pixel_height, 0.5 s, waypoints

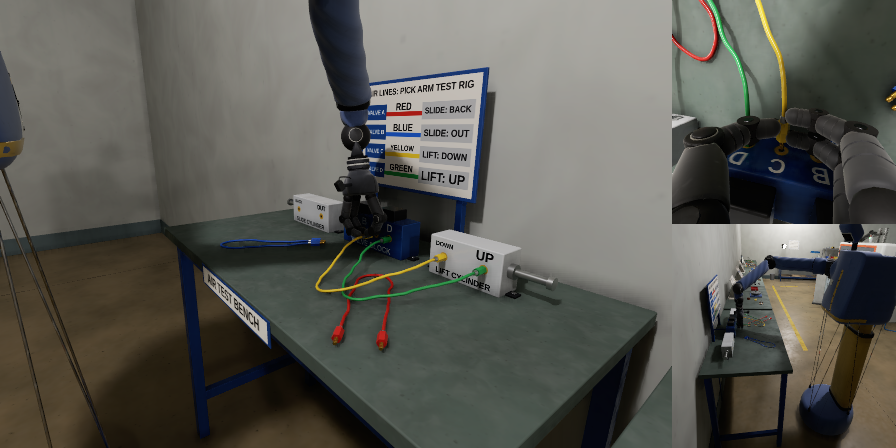R 78 284 959, 10 99 -14, -62 17 77, 5, tips 0 -16 159, 15 11 161, -15 13 162. Base. Camera 336, 0 25 97, 100 0 0

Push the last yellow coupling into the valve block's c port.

R367236049500500499495t500519487i500483489m500482489 B500500500
